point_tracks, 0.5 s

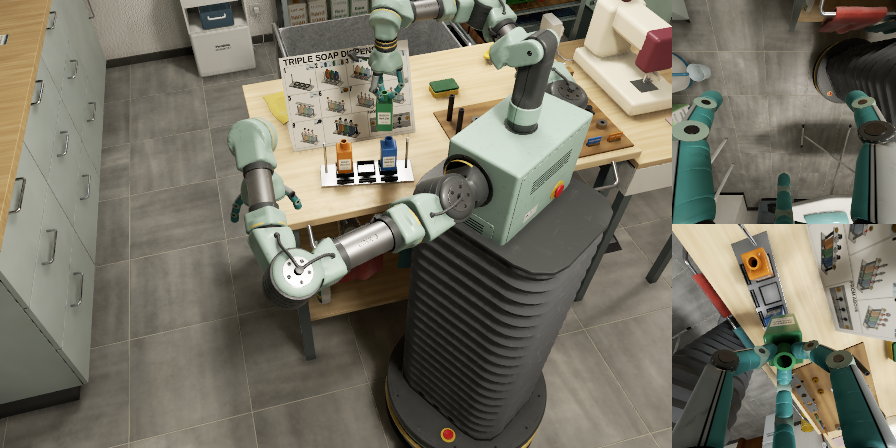R 140 -371 1623, 5 67 74, 68 -56 46, 17, tips 0 -17 146, 15 8 146, -13 8 145. L -147 0 1248, 5 67 74, 72 -53 44, 142, tips 0 82 147, 71 -41 147, -71 -41 147. Base. Camera 1231, -4 -67 -74
0: (384.6, 55.8, 1.534)
1: (379.7, 96.1, 1.615)
2: (388.1, 90.2, 1.632)
3: (0.000, -0.017, 0.146)
4: (0.015, 0.008, 0.146)
5: (-0.013, 0.008, 0.145)
10: (260.5, 183.3, 1.160)
11: (296.0, 203.8, 1.284)
12: (238.9, 243.2, 1.212)
13: (0.000, 0.082, 0.147)
14: (0.071, -0.041, 0.147)
15: (-0.071, -0.041, 0.147)
base: (0.000, 0.000, 0.000)

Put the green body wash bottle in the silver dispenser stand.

0: (367.2, 77.9, 1.552)
1: (365.1, 115.5, 1.635)
2: (369.3, 111.6, 1.647)
3: (0.000, -0.004, 0.139)
4: (-0.003, -0.004, 0.135)
5: (0.002, 0.001, 0.137)
10: (260.8, 183.1, 1.160)
11: (296.3, 203.6, 1.284)
12: (239.2, 243.0, 1.212)
